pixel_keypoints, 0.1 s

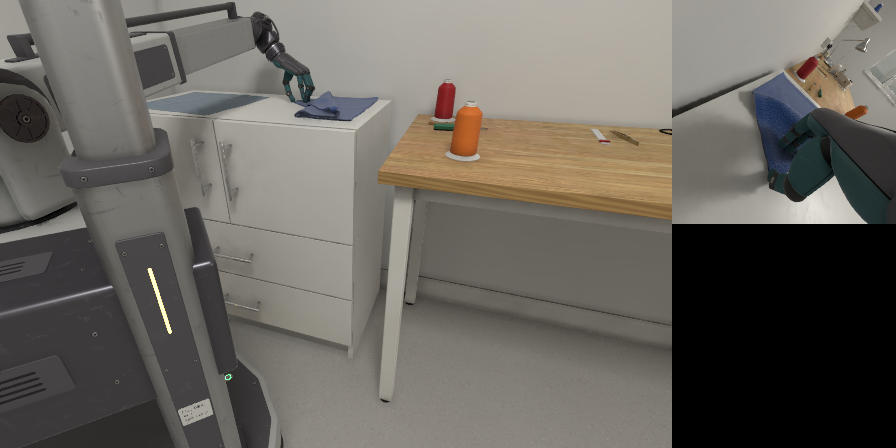R -116 -407 1143, 3 88 47, 97 8 -22, 34, tips 15 23 122, 21 72 123, 4 72 123, -13 73 119, -28 74 108. Camera 1013, -1 -87 -49

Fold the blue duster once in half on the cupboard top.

R460251501454312502473312500t500500500i500499500m500500500r500499500l500499500
